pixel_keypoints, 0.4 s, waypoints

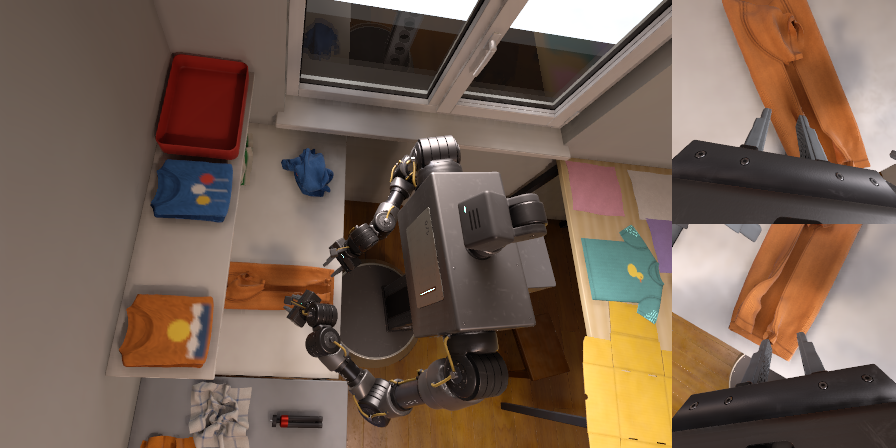R -20 162 1394, -55 56 62, -59 -78 19, 36. L -153 271 1322, -54 -1 84, 56 -75 35, 36. Base. Camera 1434, 14 -33 -93

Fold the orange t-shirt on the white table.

R512545512497577514490557515 L507631537494611534485631535 B500500500
